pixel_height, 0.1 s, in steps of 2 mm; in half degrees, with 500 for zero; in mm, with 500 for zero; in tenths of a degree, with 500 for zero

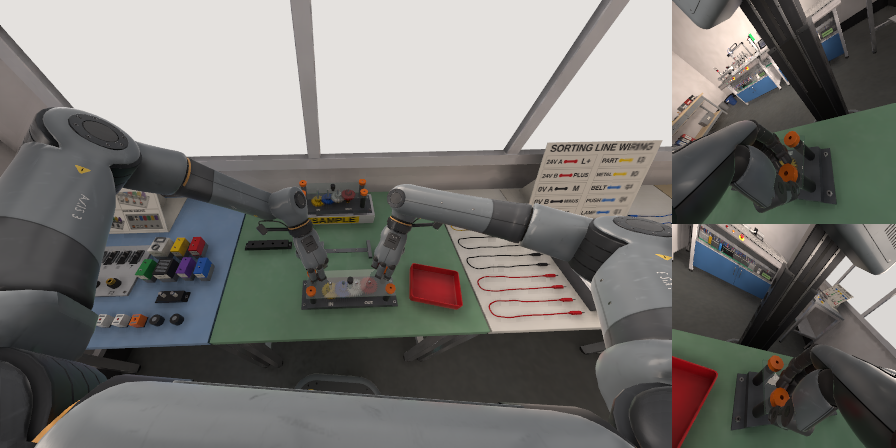R 151 602 309, 0 100 0, -50 0 -86, 23, tips 17 26 124, 25 66 125, 6 64 125, -13 40 66. L -71 602 302, 0 100 2, -56 -2 83, 22, tips 18 -27 124, 25 -66 124, 6 -64 124, -13 -41 58. Base. Camera 1505, 0 78 62, 100 0 0

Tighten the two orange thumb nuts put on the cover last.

R386269451499547499483t500512498i500494499m500499498r500500498 L311271451500453499502t500502500i500499500m500499500r500500500 B500500500
